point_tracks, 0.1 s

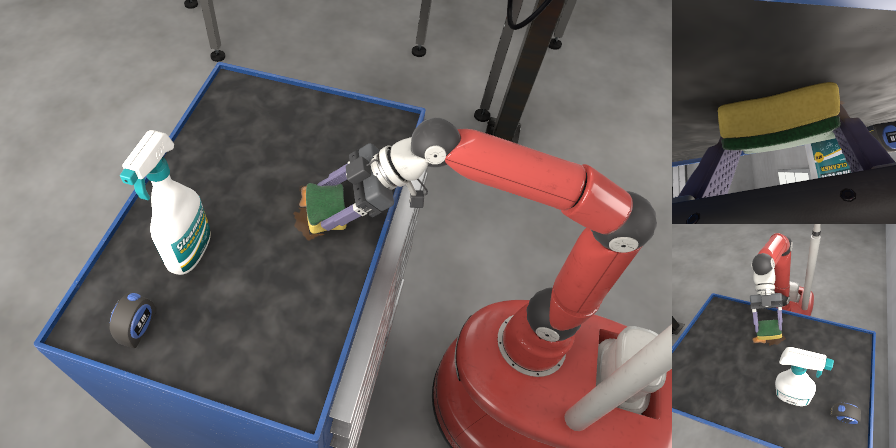R -15 -35 995, -77 41 49, 9 82 -56, 73. Camera 1787, 0 -56 -83
0: (381.6, 171.9, 0.936)
1: (324.5, 182.4, 1.021)
2: (328.8, 225.1, 0.969)

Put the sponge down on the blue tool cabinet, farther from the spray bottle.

0: (357.5, 173.0, 0.937)
1: (302.7, 183.8, 1.022)
2: (305.8, 225.9, 0.971)
